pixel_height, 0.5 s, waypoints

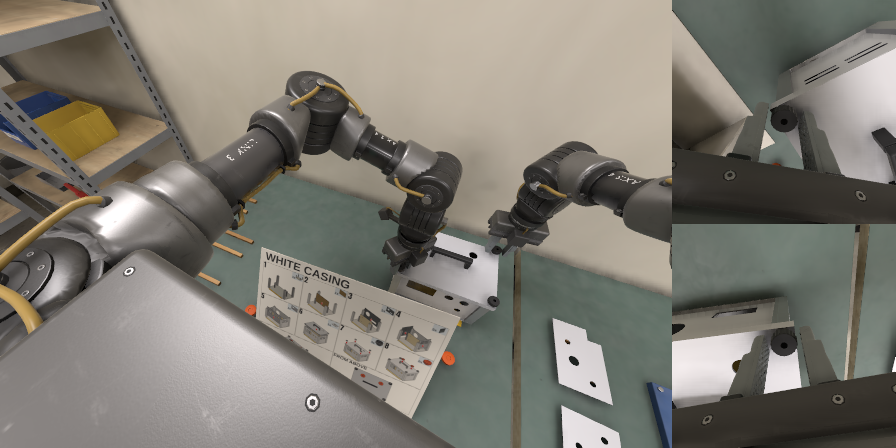R 436 577 374, 1 100 0, 95 -1 -32, 32. L 167 578 323, 0 100 0, 91 0 42, 32. Base. Camera 733, 0 78 62, 100 0 0

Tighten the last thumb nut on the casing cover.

R497248156500359500500 L400265156501359500500 B500500500
